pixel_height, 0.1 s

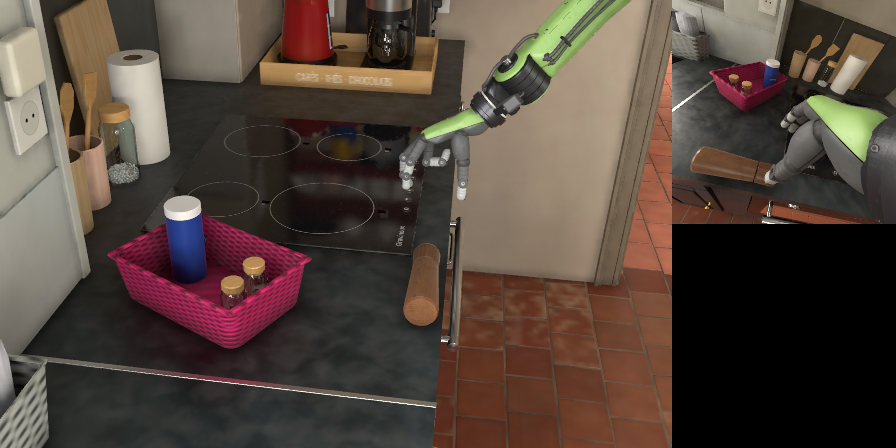R 165 595 1144, -15 95 -27, -95 -6 31, 77, tips 15 1 126, 24 93 126, 6 93 125, -10 40 64. Camera 764, 0 51 86, 100 0 0

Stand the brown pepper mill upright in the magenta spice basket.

R433186169503493494503t500496498i500502499m500503500r500500502
